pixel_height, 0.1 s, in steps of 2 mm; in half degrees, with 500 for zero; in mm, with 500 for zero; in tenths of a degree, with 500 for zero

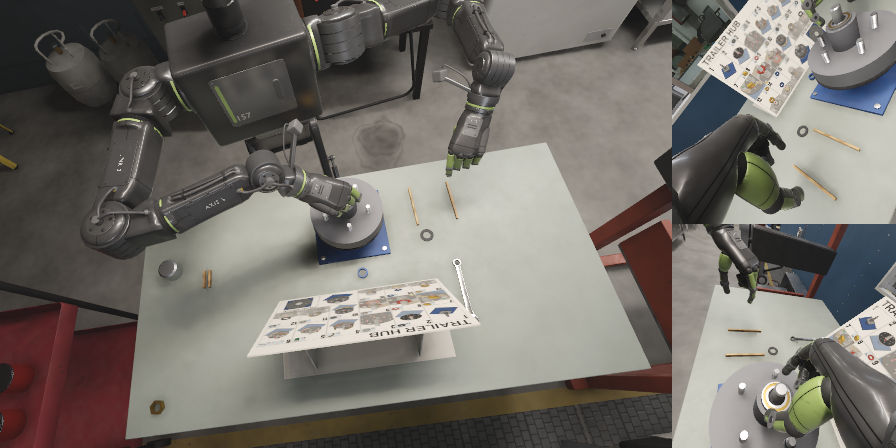R -63 715 385, 16 94 31, 93 -4 -38, 32, tips 15 14 124, 15 79 125, 6 44 74, -10 41 64, -21 39 59. L 208 746 480, 0 100 0, 39 0 92, 35, tips 15 -12 124, 15 -81 125, 6 -43 74, -10 -41 66, -21 -39 60. Base. Camera 1761, -10 91 40, 99 11 0

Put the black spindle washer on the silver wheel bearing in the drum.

R343195523500500500499t500500500i500500500m500500500r500500501l500500500 L453161507500500500501t500501500i500500500m500500499r500500499l500500500 B500500500
